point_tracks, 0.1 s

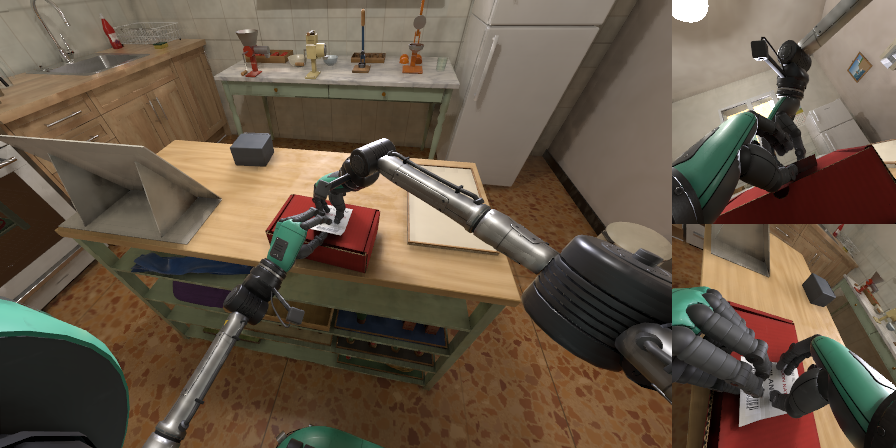R -13 -23 631, 2 70 71, -67 -51 53, 30, tips 15 25 124, 24 69 125, 7 69 125, -10 40 66, -22 39 60. L -28 7 577, 60 -27 75, -10 91 41, 19, tips 15 -27 125, 24 -62 125, 7 -61 125, -10 -40 66, -21 -39 60. Base. Head 18 40. Camera 1337, -3 -71 -71
0: (327.6, 172.1, 0.545)
1: (336.6, 218.6, 0.617)
2: (323.1, 208.5, 0.644)
3: (0.015, 0.025, 0.124)
4: (0.024, 0.069, 0.125)
5: (0.007, 0.069, 0.125)
6: (-0.010, 0.040, 0.066)
7: (-0.022, 0.039, 0.060)
10: (282.1, 244.2, 0.487)
11: (321.7, 234.1, 0.585)
12: (323.2, 218.2, 0.569)
13: (0.015, -0.027, 0.125)
14: (0.024, -0.062, 0.125)
15: (0.007, -0.061, 0.125)
16: (-0.010, -0.040, 0.066)
17: (-0.021, -0.039, 0.060)
base: (0.000, 0.000, 0.000)
head: (0.308, 0.700)

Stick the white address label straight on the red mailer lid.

0: (328.0, 173.3, 0.549)
1: (337.5, 219.9, 0.619)
2: (323.4, 209.5, 0.647)
3: (0.015, 0.024, 0.124)
4: (0.024, 0.070, 0.126)
5: (0.007, 0.073, 0.126)
7: (-0.021, 0.039, 0.060)
10: (282.0, 244.2, 0.487)
11: (321.7, 233.4, 0.585)
12: (323.0, 219.0, 0.570)
13: (0.016, -0.031, 0.124)
16: (-0.010, -0.040, 0.065)
17: (-0.022, -0.039, 0.060)
